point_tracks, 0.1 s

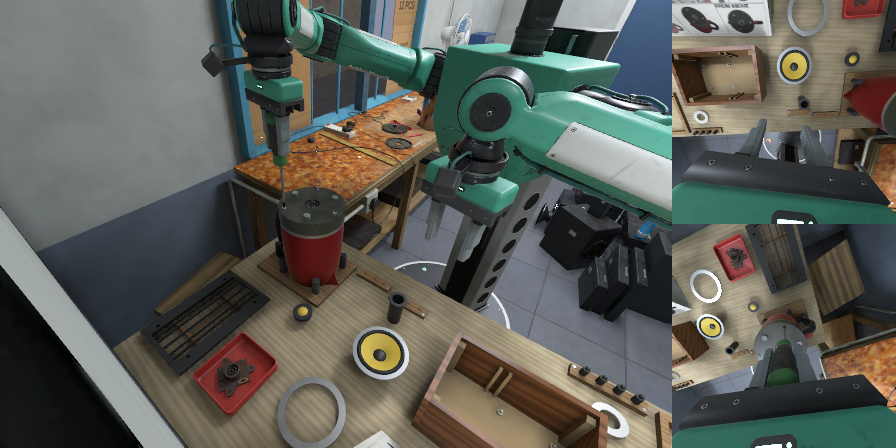R -109 -148 570, -4 79 61, -67 -47 57, 29. L 175 28 475, -4 79 61, -63 -49 60, 50. Base. Camera 602, 4 -79 -61
0: (270.9, 74.5, 0.496)
1: (284.3, 148.6, 0.556)
2: (269.6, 140.0, 0.584)
10: (470.6, 172.1, 0.402)
11: (428.7, 229.6, 0.496)
12: (467.1, 253.2, 0.454)
base: (0.000, 0.000, 0.000)

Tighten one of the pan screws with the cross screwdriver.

0: (270.7, 76.9, 0.499)
1: (279.9, 147.7, 0.567)
2: (273.6, 144.3, 0.578)
